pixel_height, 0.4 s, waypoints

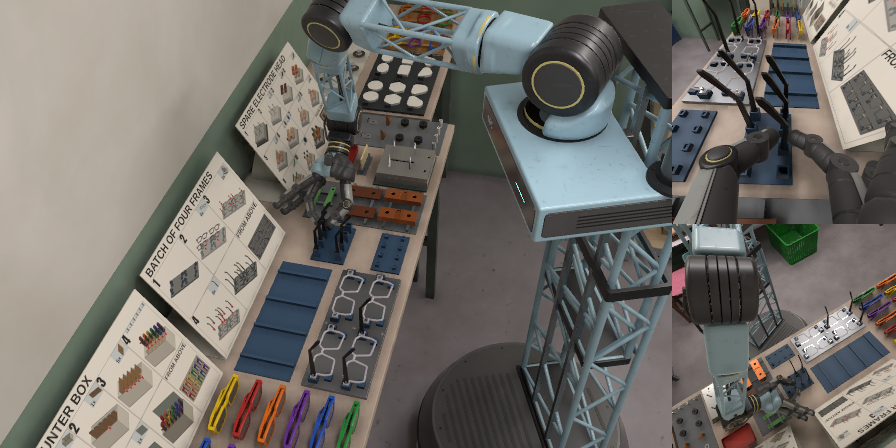R -120 1321 1343, -24 57 -79, -96 0 29, 11, tips 0 -19 176, 30 125 156, 0 16 178, -30 122 160. Camera 1390, -5 71 71, 100 7 0

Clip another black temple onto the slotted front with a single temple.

R323218069500500500489t500505500i500499500m500495500r500503498
